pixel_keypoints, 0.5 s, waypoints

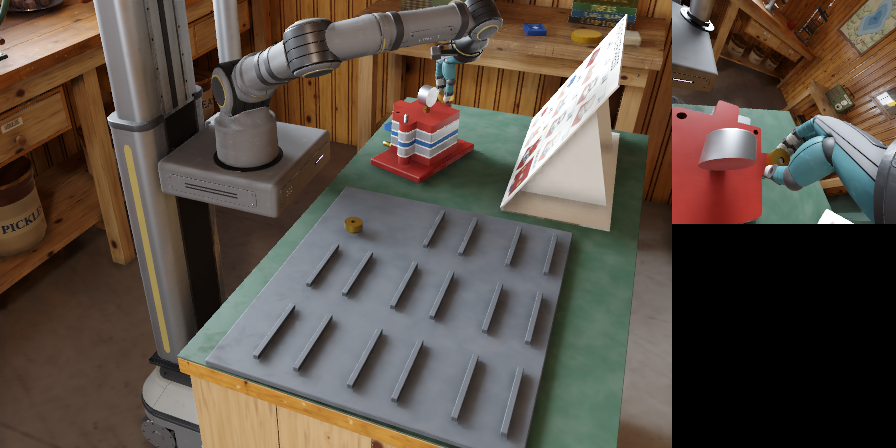R 226 -269 1380, 0 84 55, -19 -54 82, 21, tips 15 23 104, 16 57 105, 3 57 105. Base. Camera 657, -1 -84 -55

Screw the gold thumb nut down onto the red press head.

R614219499610308504606301495t502533484i501477491m501488495 B500500500
